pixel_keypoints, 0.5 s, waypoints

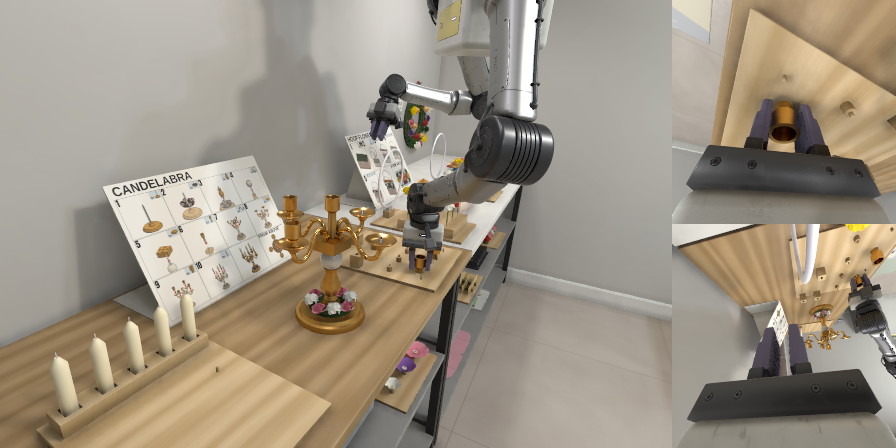R 134 -290 1303, -31 93 -18, 85 19 -48, 15. L 214 99 1020, -2 94 34, -97 -10 22, 29. Base. Camera 473, 2 -94 -34

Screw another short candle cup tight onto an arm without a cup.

R550317500 L589451476577520477593522478 B500500500
